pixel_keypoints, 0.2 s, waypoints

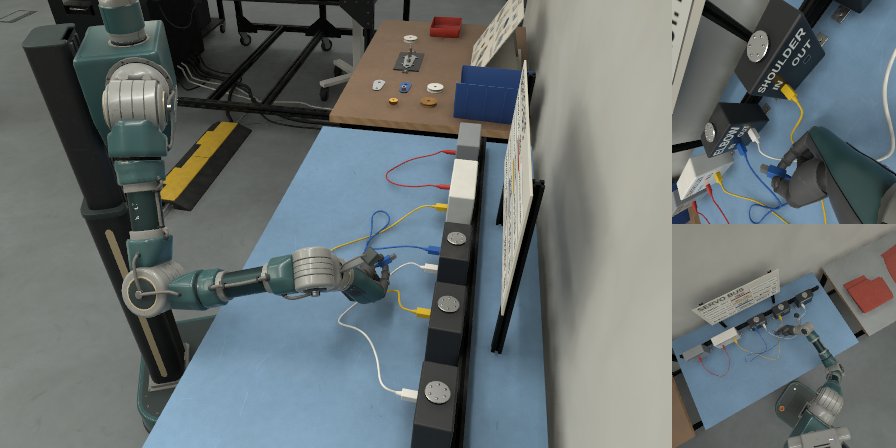R 96 85 1105, 38 -42 82, 47 86 21, 2, tips 16 34 124, 16 56 125, 7 45 62, -10 43 56, -22 42 50. Base. Camera 845, -3 -78 -63

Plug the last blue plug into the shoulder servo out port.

R516648469543590461545600462t501508497i502492497m500500500r500500500l500500500 B500500500
